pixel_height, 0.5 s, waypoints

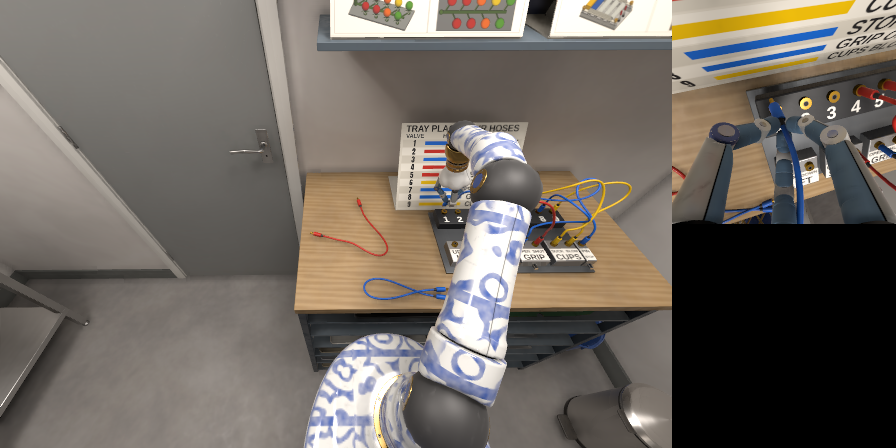R 376 633 631, 20 98 4, 77 -13 -63, 6, tips 0 -14 145, 10 5 147, -7 4 146. Base. Head 0 50. Camera 736, 0 77 64, 100 0 0

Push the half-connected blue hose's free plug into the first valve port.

R451197114500500501494t500506502i495498499m500499500
